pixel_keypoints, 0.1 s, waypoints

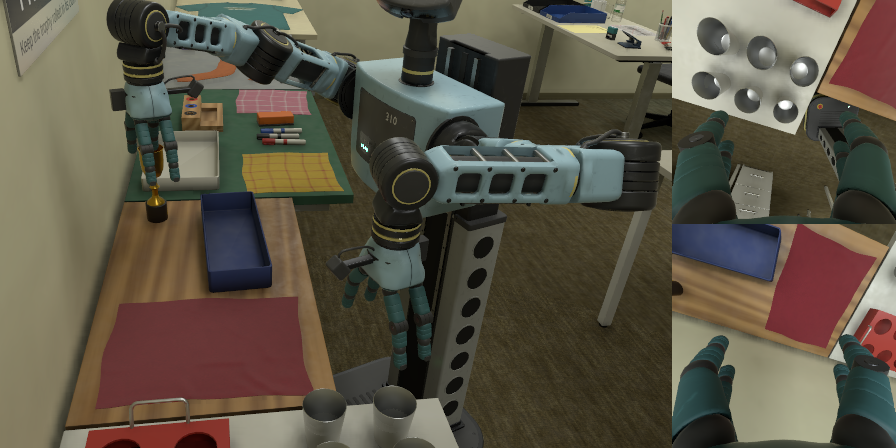R -304 -107 1017, -6 86 50, 48 47 -74, 112, tips 19 -66 131, 19 66 131, -19 66 131, -19 -66 131. L 64 132 815, -6 86 50, -48 -47 74, 112, tips 19 66 131, 19 -66 131, -19 -66 131, -19 66 131. Base. Camera 767, 6 -86 -50

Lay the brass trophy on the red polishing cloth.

R310298500307381500328426500 L562541501521609499582697512 B500500500
